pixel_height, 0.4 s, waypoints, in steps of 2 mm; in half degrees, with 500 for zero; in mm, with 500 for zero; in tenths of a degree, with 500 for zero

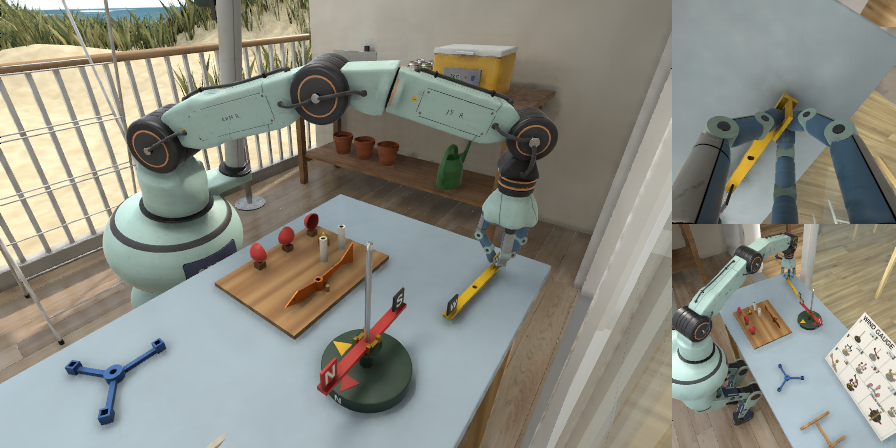R 311 440 600, 0 100 0, 71 0 -71, 0, tips 0 -9 145, 5 5 145, -5 5 144. Base. Camera 1240, -1 51 86, 100 2 0

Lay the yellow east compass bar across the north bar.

R490214454500451500536t500528480i470480469m531480469
